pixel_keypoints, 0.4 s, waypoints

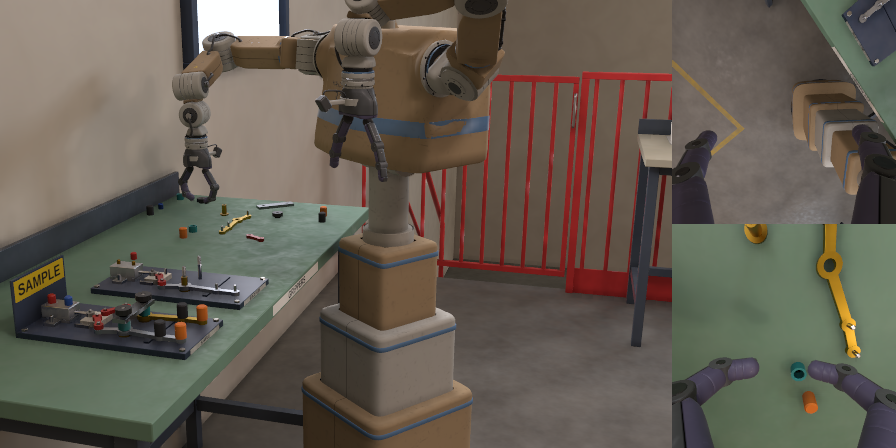R -362 -57 2210, 0 96 27, 78 16 -60, 41, tips 0 -30 130, 0 28 131. L 40 -106 1548, 0 96 27, -58 -22 78, 126, tips 0 75 146, 0 -74 147. Base. Camera 1472, 0 -96 -27

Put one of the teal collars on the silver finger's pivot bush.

R353396552352456556358464546t500500500i500501500 L521317500498404500545424500 B500500500
